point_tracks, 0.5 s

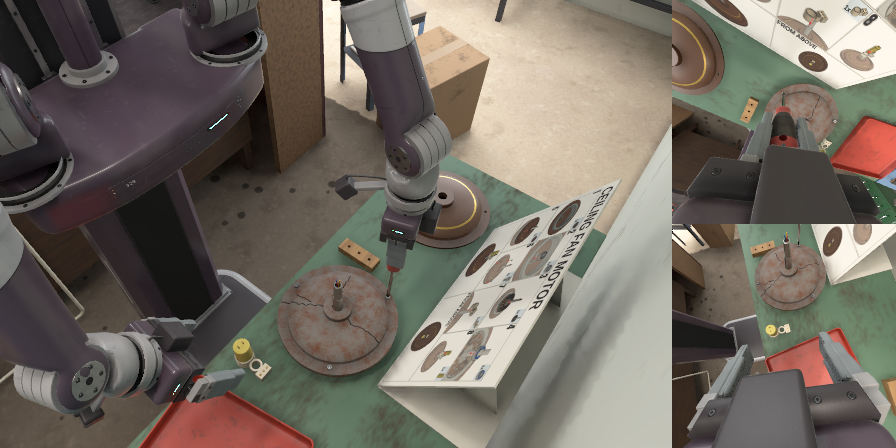R -173 176 692, 39 15 91, 73 54 -41, 94. L 99 40 799, 0 61 79, -34 75 -57, 33. Base. Camera 865, 0 -60 -80
0: (142.0, 361.2, 0.583)
1: (181.4, 326.7, 0.715)
2: (234.8, 381.1, 0.668)
10: (407.2, 198.9, 0.704)
11: (393.8, 261.8, 0.784)
12: (403.0, 235.4, 0.815)
base: (0.000, 0.000, 0.000)

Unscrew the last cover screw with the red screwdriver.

0: (142.2, 361.4, 0.583)
1: (181.6, 326.8, 0.715)
2: (234.9, 381.2, 0.668)
10: (406.2, 197.3, 0.708)
11: (404.6, 257.0, 0.792)
12: (391.4, 236.3, 0.816)
